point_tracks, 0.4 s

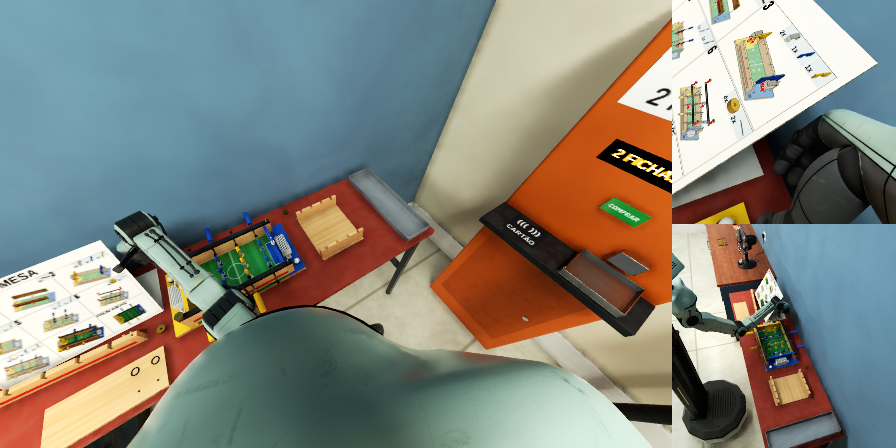R -635 129 777, 0 59 81, -95 -26 19, 45, tips 23 21 149, 31 86 150, 8 85 149, -13 48 79. Base. Head -23 54. Camera 815, 0 -59 -80
0: (125.7, 242.0, 0.680)
1: (159.2, 262.9, 0.770)
2: (144.4, 257.4, 0.783)
3: (0.023, 0.021, 0.149)
4: (0.031, 0.086, 0.150)
5: (0.008, 0.085, 0.149)
6: (-0.013, 0.048, 0.079)
base: (0.000, 0.000, 0.000)
head: (-0.394, 0.935)

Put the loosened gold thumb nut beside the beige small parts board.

0: (129.8, 245.1, 0.674)
1: (162.6, 265.7, 0.765)
2: (148.6, 260.5, 0.776)
3: (0.020, 0.026, 0.148)
6: (-0.013, 0.048, 0.080)
base: (0.000, 0.000, -0.001)
